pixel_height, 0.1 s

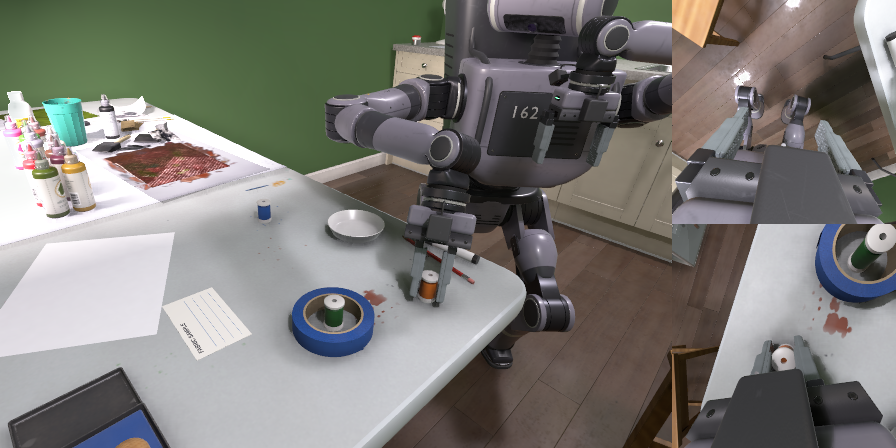R 152 372 487, -14 90 -42, -95 0 31, 28. L 447 237 735, 0 100 0, -100 0 3, 94. Camera 391, 2 48 88, 100 -4 0

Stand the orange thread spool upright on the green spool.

R428284030500500500491
